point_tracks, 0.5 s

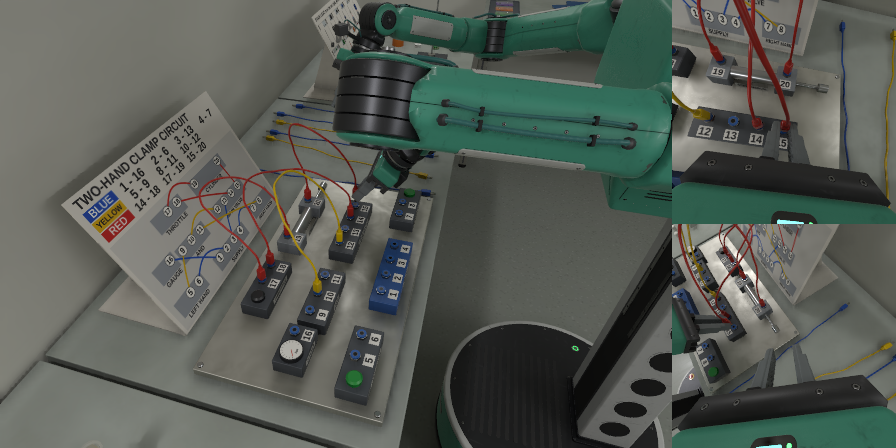R 14 -280 1083, -40 90 18, -74 -43 51, 26. L 52 -69 1004, -56 51 65, 29 -62 73, 12. Base. Camera 684, -1 -76 -65
0: (361.8, 55.5, 1.061)
1: (348.4, 107.5, 1.071)
2: (333.9, 101.7, 1.095)
10: (393.7, 158.5, 0.926)
11: (360.3, 187.5, 1.016)
12: (356.7, 195.7, 0.993)
base: (0.000, 0.000, 0.000)

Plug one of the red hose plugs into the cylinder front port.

0: (361.7, 55.5, 1.061)
1: (348.4, 107.5, 1.071)
2: (333.9, 101.7, 1.095)
10: (393.7, 158.6, 0.928)
11: (359.7, 189.0, 1.013)
12: (357.4, 194.2, 0.999)
